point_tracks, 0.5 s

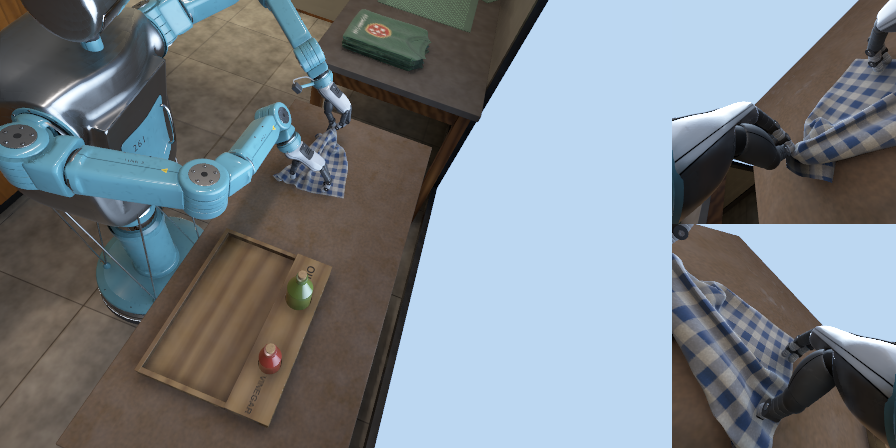R -78 -126 1067, -14 56 82, 94 32 -6, 80, tips 15 -2 124, 21 93 125, 4 94 125. L -7 -304 1149, -14 56 82, -94 -33 6, 0, tips 14 -51 120, 21 -50 123, 4 -53 123. Base. Camera 827, 15 -56 -82
0: (311.6, 149.3, 0.969)
1: (291.8, 174.0, 1.070)
2: (324.5, 185.0, 1.064)
3: (0.015, -0.002, 0.124)
4: (0.021, 0.093, 0.125)
5: (0.004, 0.094, 0.125)
10: (338.8, 92.5, 1.051)
11: (329.8, 124.1, 1.150)
12: (335.9, 126.2, 1.149)
13: (0.014, -0.051, 0.120)
14: (0.021, -0.050, 0.123)
15: (0.004, -0.053, 0.123)
base: (0.000, 0.000, 0.000)

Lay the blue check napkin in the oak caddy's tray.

0: (311.4, 149.9, 0.971)
1: (299.9, 177.3, 1.070)
2: (316.2, 182.7, 1.067)
3: (0.017, 0.033, 0.122)
4: (0.021, 0.071, 0.125)
5: (0.004, 0.080, 0.124)
10: (338.9, 92.6, 1.051)
11: (329.9, 124.2, 1.150)
12: (336.0, 126.2, 1.149)
13: (0.019, -0.066, 0.111)
14: (0.020, -0.039, 0.117)
15: (0.005, -0.047, 0.120)
